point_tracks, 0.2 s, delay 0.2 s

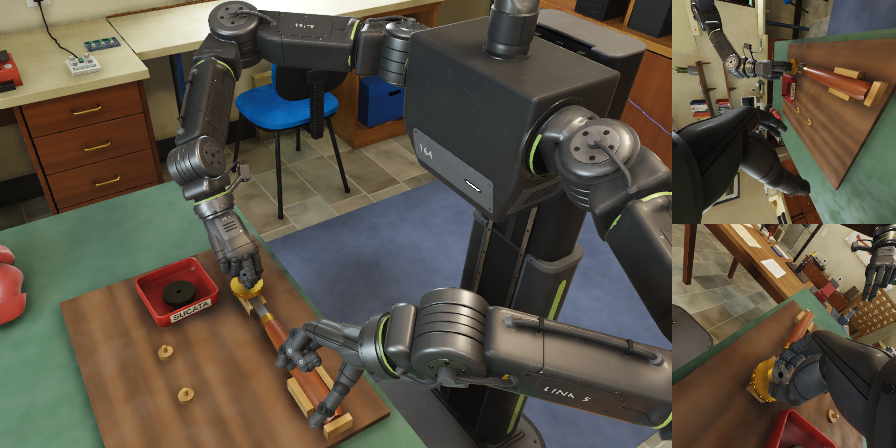R -151 85 948, -1 78 62, 61 50 -61, 21, tips 12 22 104, 20 55 106, 5 55 105, -8 36 47, -18 35 43. L -37 183 638, -63 75 22, 43 57 -70, 70, tips 13 2 105, 20 -80 105, 5 -80 105, -8 -34 56, -18 -33 50. Base. Camera 723, 1 -78 -62
0: (237.4, 217.0, 0.874)
1: (237.9, 267.2, 0.961)
2: (250.4, 280.8, 0.936)
3: (0.012, 0.022, 0.104)
4: (0.020, 0.055, 0.106)
5: (0.005, 0.055, 0.105)
6: (-0.008, 0.036, 0.047)
7: (-0.018, 0.035, 0.043)
10: (370.2, 310.2, 0.611)
11: (317.8, 419.2, 0.606)
12: (286.8, 357.2, 0.670)
13: (0.013, 0.002, 0.105)
14: (0.020, -0.080, 0.105)
15: (0.005, -0.080, 0.105)
16: (-0.008, -0.034, 0.056)
17: (-0.018, -0.033, 0.050)
base: (0.000, 0.000, 0.000)

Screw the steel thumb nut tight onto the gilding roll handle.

0: (237.6, 217.2, 0.874)
1: (244.9, 268.2, 0.960)
2: (243.5, 278.9, 0.940)
3: (0.014, 0.035, 0.101)
4: (0.018, 0.046, 0.103)
5: (0.006, 0.052, 0.104)
6: (-0.008, 0.036, 0.046)
7: (-0.018, 0.034, 0.044)
10: (370.5, 309.7, 0.611)
11: (318.1, 418.7, 0.606)
12: (287.1, 356.8, 0.669)
15: (0.005, -0.081, 0.105)
17: (-0.017, -0.033, 0.051)
